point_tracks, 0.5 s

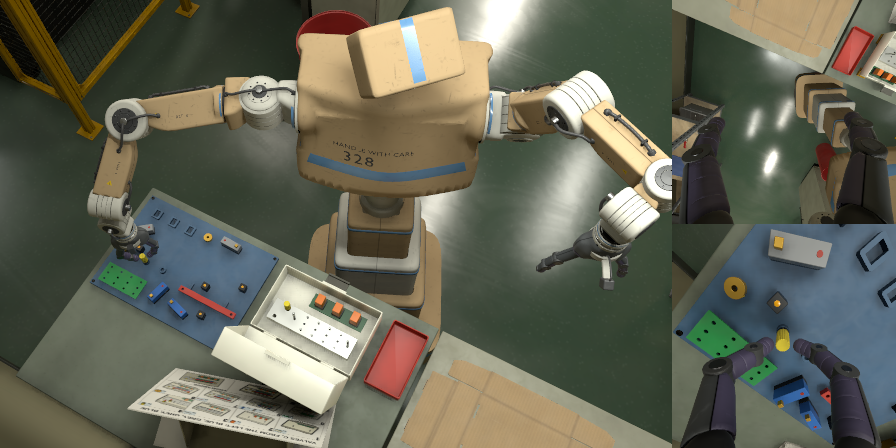R -518 84 1815, 2 43 90, 96 -27 11, 20, tips 0 -19 147, 0 18 147. L 464 86 1281, 1 43 90, -100 -6 5, 126, tips 0 75 146, 0 -74 147. Base. Camera 1718, -1 -43 -90
0: (128.1, 236.2, 1.706)
1: (133.8, 256.7, 1.813)
2: (148.7, 252.5, 1.817)
3: (0.000, -0.019, 0.147)
4: (0.000, 0.018, 0.147)
10: (602.9, 243.2, 1.172)
11: (542.0, 266.1, 1.284)
12: (620.5, 271.2, 1.277)
13: (0.000, 0.075, 0.146)
14: (0.000, -0.074, 0.147)
base: (0.000, 0.000, 0.000)

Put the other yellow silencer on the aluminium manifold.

0: (128.5, 236.4, 1.709)
1: (137.9, 255.9, 1.816)
2: (145.2, 253.8, 1.818)
3: (0.000, -0.005, 0.142)
4: (0.000, 0.000, 0.140)
10: (603.1, 243.0, 1.172)
11: (542.1, 265.9, 1.284)
12: (620.6, 271.1, 1.278)
